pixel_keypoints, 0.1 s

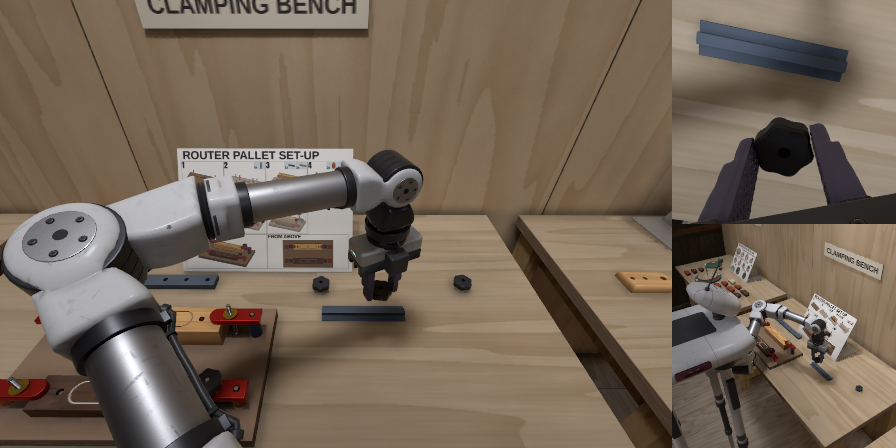R 80 116 582, 1 80 60, 91 -25 32, 40. Base. Head 0 37. Camera 581, 0 -80 -60

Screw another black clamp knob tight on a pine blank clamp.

R525517495513605490532584502 E500500
